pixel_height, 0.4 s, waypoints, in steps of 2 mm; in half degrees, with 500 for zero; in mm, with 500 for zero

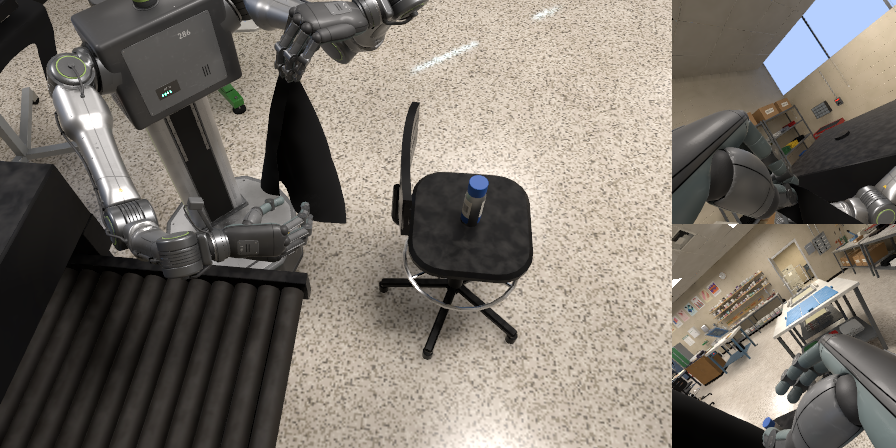R -152 883 660, 41 33 85, 90 0 -43, 40, tips 18 27 148, 25 84 149, 5 84 149, -15 85 145, -33 87 130. L -136 634 799, -63 74 -24, 65 67 35, 0, tips 16 -47 149, 25 -60 149, 5 -58 150, -15 -57 145, -33 -60 130. Camera 2145, -5 82 57, 100 7 0

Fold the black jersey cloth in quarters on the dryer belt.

R287197641498491501500t500501500i500500500r500500500l500500500 L270063755500519500500t503481493i500509496m500506497r500500500l501499500
